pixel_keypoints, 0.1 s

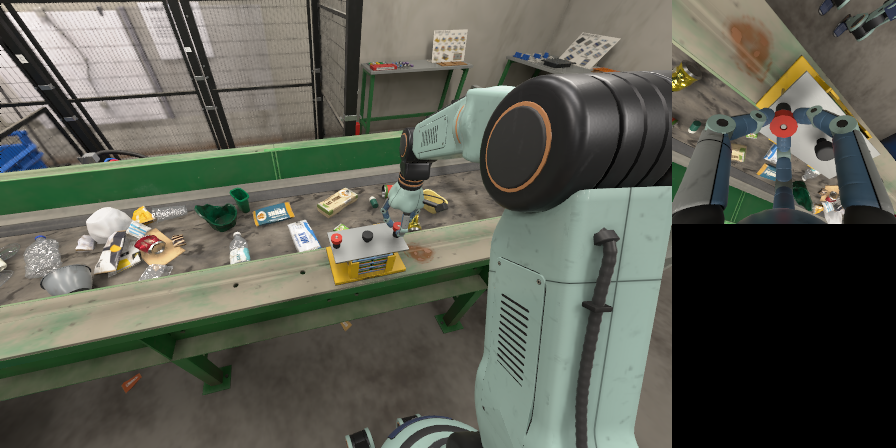R 180 7 701, -1 71 71, -89 32 -33, 25, tips 0 -21 145, 18 10 146, -17 10 146. Base. Camera 639, 0 -70 -71

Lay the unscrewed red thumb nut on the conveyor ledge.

R570452496563496499559506495t500514494i482488490m519490489 B500500500
